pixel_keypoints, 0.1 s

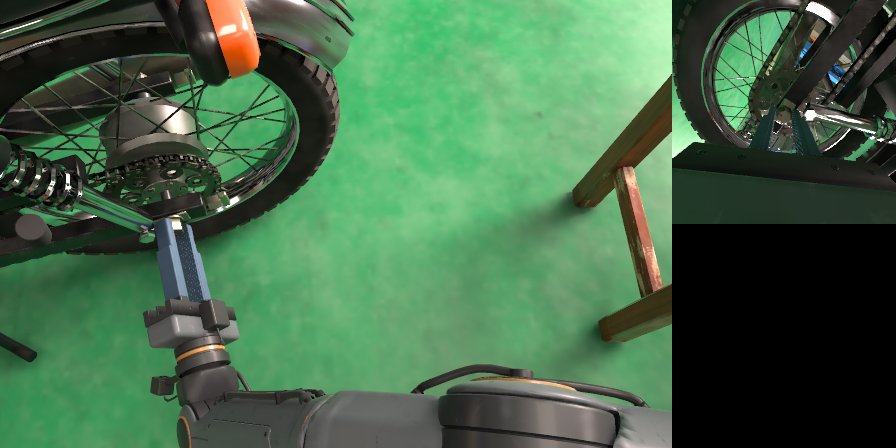R -231 12 746, -31 -87 38, -43 -22 -87, 30. Camera 988, -4 -39 -92

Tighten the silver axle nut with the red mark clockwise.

R356628500343513483334509518
